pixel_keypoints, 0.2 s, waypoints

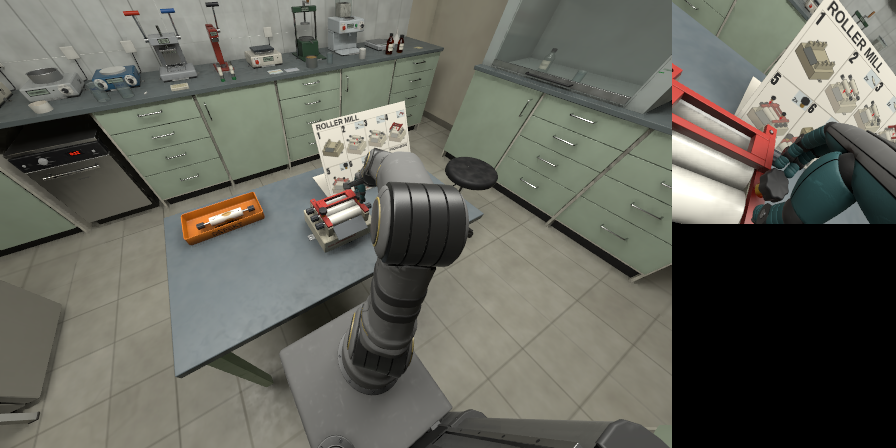R 78 -94 737, 1 66 75, -14 -74 65, 38, tips 12 14 105, 18 64 105, 4 65 105. Base. Head -29 50. Camera 641, 0 -65 -76

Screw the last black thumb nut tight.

R526408498528461508518448492t500499500i500500500m500499500 B500500500 E500500
